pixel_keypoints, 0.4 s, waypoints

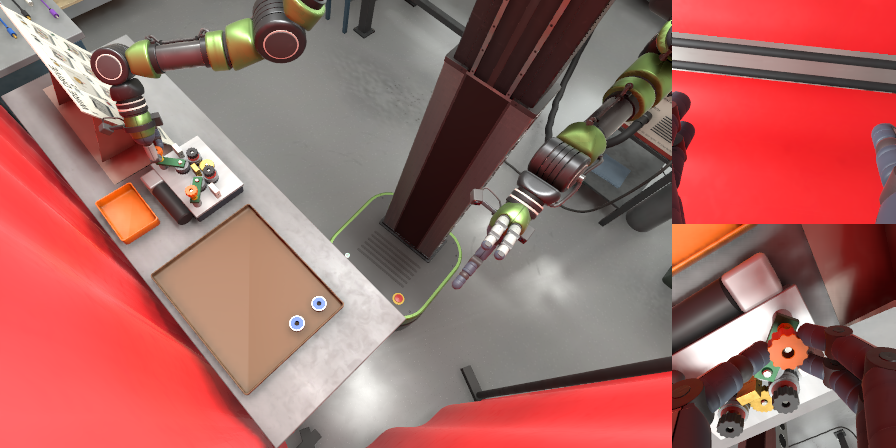R -446 -181 1040, -9 37 92, -33 -89 32, 17, tips 0 -17 145, 12 18 146, -12 17 146. L 232 70 696, -66 62 -43, -11 48 87, 126, tips 0 75 145, 12 -74 147, -12 -74 147. Base. Camera 1857, 7 -43 -90

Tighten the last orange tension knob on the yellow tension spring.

R305346500325400500316380499t500495500i500505500m500505500 L672494500621584500657534500i500500500m500500500 B500500500
